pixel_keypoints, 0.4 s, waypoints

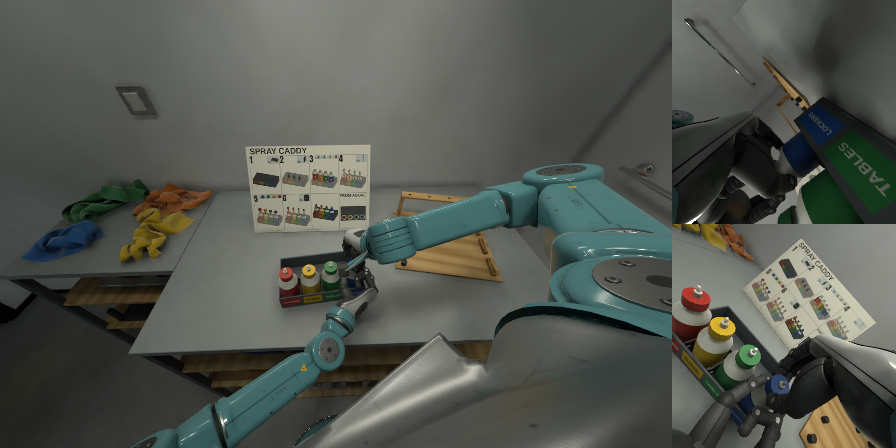R 47 99 588, 0 71 70, -30 -67 68, 24, tips 16 26 124, 25 64 125, 7 66 125. L 50 124 609, -15 -64 75, -99 12 -10, 17, tips 8 -25 123, 14 -70 125, 6 -45 63. Base. Head -32 45. Camera 616, 0 -71 -70

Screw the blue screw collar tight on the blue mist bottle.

R520508502516562511519549493t501517495i498491497m499490496 L528634510513573512520571510t509478494i504522493m500500501 E499499
